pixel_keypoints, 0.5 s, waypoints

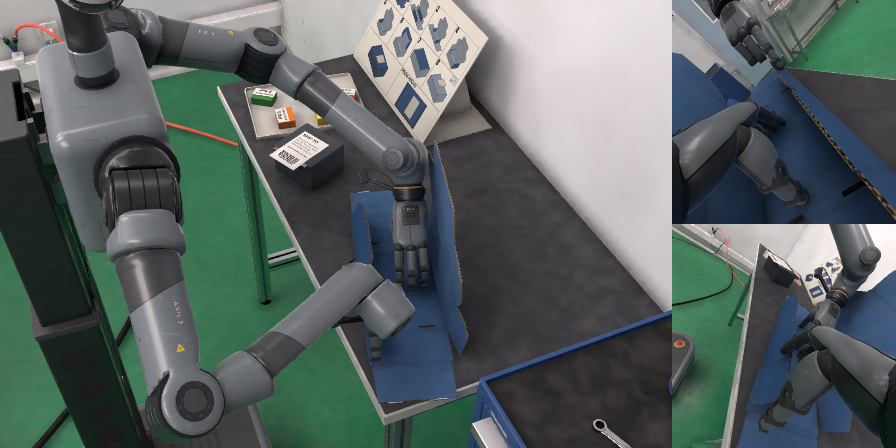R 76 186 1520, 3 67 75, 7 -75 66, 66, tips 16 -13 122, 28 96 126, 6 44 75, -13 40 67. L 136 80 1697, 3 73 68, -6 -68 73, 96, tips 17 11 121, 29 -105 124, 6 -107 124, -18 -107 121. Base. Camera 1271, -2 -71 -70

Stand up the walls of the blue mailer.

R518598500518688499520626501t500500500i501507499m500500500r500500501 L567496503562533500569588505t501497501i500498499m500502502r501501499 B500500500
